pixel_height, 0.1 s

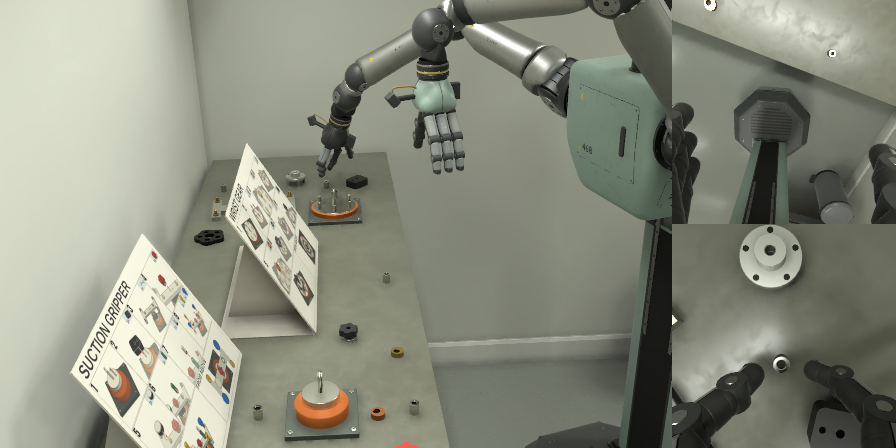R -64 765 2094, -28 94 20, 47 -5 88, 29, tips 0 -24 145, 23 102 129, 0 23 147, -23 102 129. L 163 501 1434, 0 100 0, -29 0 96, 126, tips 0 76 145, 23 -74 147, 0 -74 147, -23 -74 147. Base. Camera 826, -2 41 91, 100 5 0

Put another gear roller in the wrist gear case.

R326168059500500500501t500499500i500500500m500500500r500500500 L432151325500500500500 B500500500
